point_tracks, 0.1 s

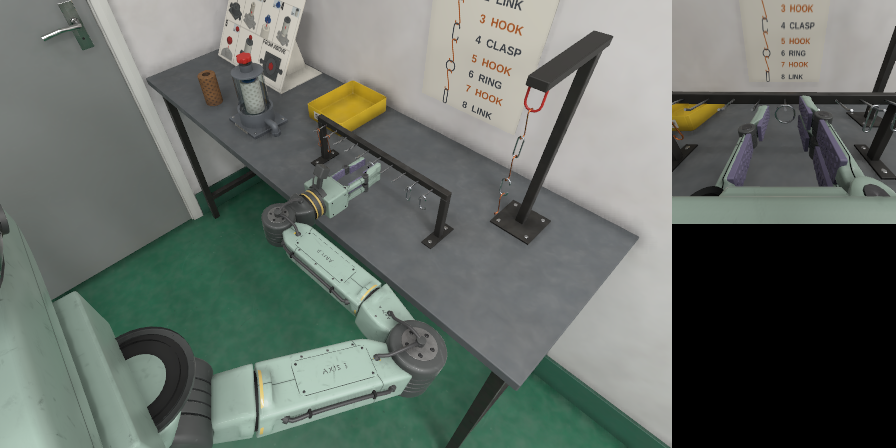R 69 -126 922, 75 -52 41, 66 54 -52, 37. Base. Camera 738, -5 -66 -75
0: (325.3, 194.0, 0.873)
1: (356.2, 162.5, 0.937)
2: (373.8, 174.1, 0.907)
base: (0.000, 0.000, 0.000)

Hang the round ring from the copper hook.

0: (327.4, 192.7, 0.876)
1: (357.9, 161.3, 0.940)
2: (375.5, 172.7, 0.910)
